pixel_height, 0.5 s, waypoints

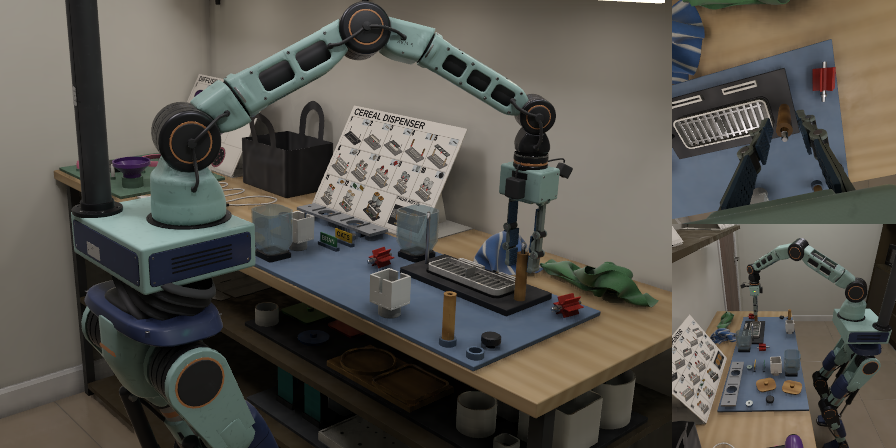R 366 557 1550, 0 100 0, 65 0 -76, 40. Base. Camera 669, 0 30 95, 100 -1 0

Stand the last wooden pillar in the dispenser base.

R523227173500500500500 B500500500
